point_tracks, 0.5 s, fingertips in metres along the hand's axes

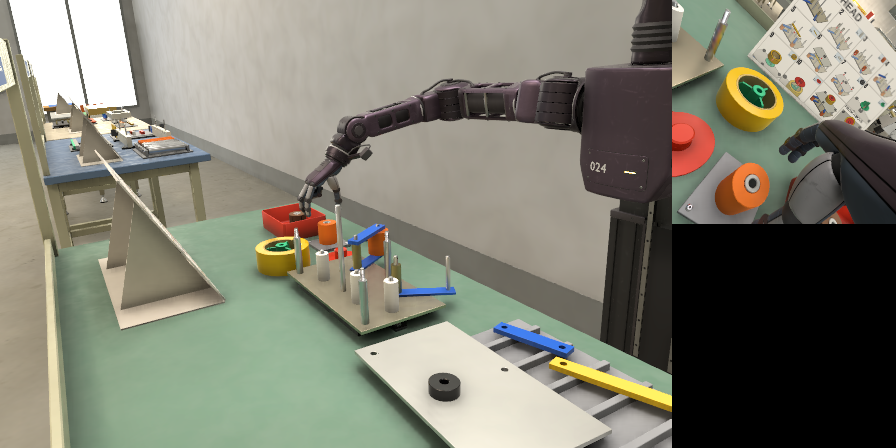R -31 -36 1297, 6 95 31, -91 18 -38, 67, tips 13 0 105, 20 79 105, 6 79 105, -8 34 55, -18 33 50. Base. Camera 445, -7 -95 -30
0: (318.3, 158.1, 1.260)
1: (338.3, 204.8, 1.313)
2: (304.9, 211.0, 1.280)
3 thumb: (0.013, 0.000, 0.105)
4 index: (0.020, 0.079, 0.105)
5 middle: (0.006, 0.079, 0.105)
6 ring: (-0.008, 0.034, 0.055)
7 little: (-0.018, 0.033, 0.050)
base: (0.000, 0.000, 0.000)

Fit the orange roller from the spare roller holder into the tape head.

0: (321.6, 158.1, 1.250)
1: (341.2, 205.0, 1.305)
2: (308.3, 211.7, 1.268)
4 index: (0.020, 0.080, 0.105)
6 ring: (-0.008, 0.034, 0.056)
7 little: (-0.018, 0.032, 0.049)
